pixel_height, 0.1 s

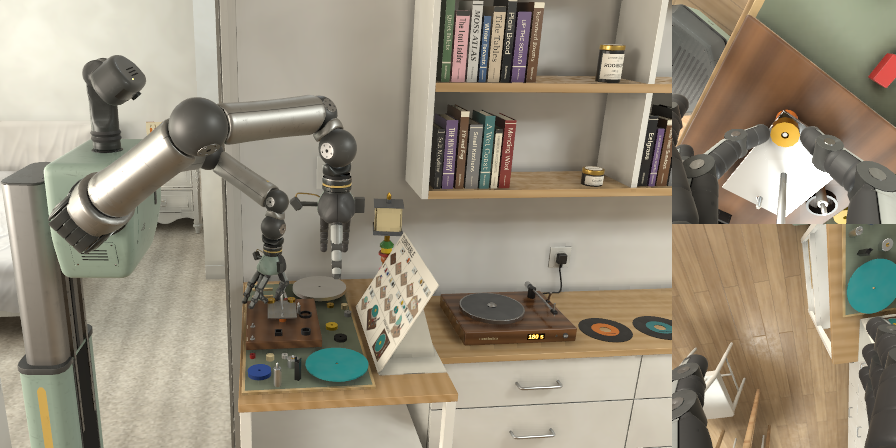R 8 501 1278, 0 100 0, -3 0 100, 126, tips 0 -75 145, 23 74 147, 0 74 147, -23 74 147. L -189 878 1882, -4 100 -3, 79 5 61, 25, tips 0 23 145, 23 -82 143, 0 -19 146, -23 -85 142. Base. Camera 954, 1 32 95, 100 -2 0

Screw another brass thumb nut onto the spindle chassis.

R334256453 L270296077500446500503t500501500i500494497m500498500r500495497 B500500500
